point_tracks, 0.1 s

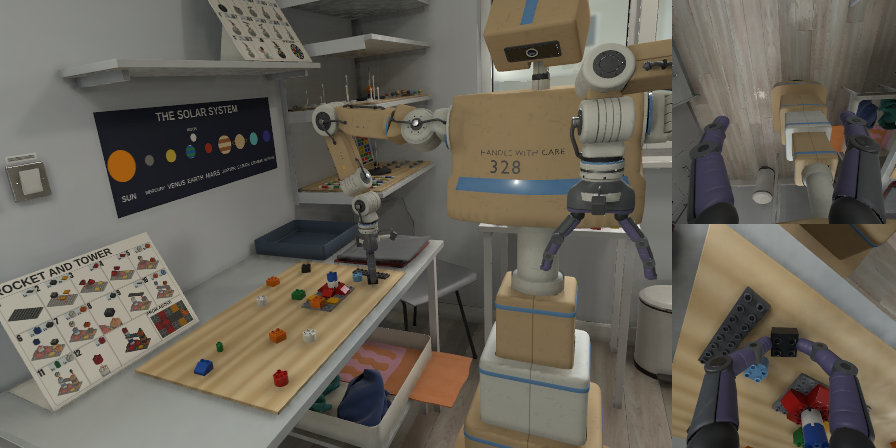R 114 163 1435, 10 96 27, 4 27 -96, 26, tips 0 -21 146, 0 21 146. L 426 70 746, 10 96 27, -88 -5 48, 126, tips 0 75 146, 0 -74 147. Base. Camera 591, -10 -96 -27
0: (368.3, 238.7, 1.403)
1: (370.4, 272.0, 1.458)
2: (372.1, 277.6, 1.413)
3: (0.000, -0.021, 0.146)
4: (0.000, 0.021, 0.146)
10: (599.3, 194.5, 0.713)
11: (546.1, 262.0, 0.781)
12: (649.0, 270.1, 0.711)
13: (0.000, 0.075, 0.146)
14: (0.000, -0.074, 0.147)
base: (0.000, 0.000, 0.000)

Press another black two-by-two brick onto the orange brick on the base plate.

0: (367.3, 229.2, 1.394)
1: (369.7, 264.0, 1.442)
2: (371.1, 267.5, 1.411)
3: (0.000, -0.010, 0.142)
4: (0.000, 0.006, 0.141)
10: (599.3, 194.5, 0.713)
11: (546.0, 262.0, 0.781)
12: (648.9, 270.1, 0.711)
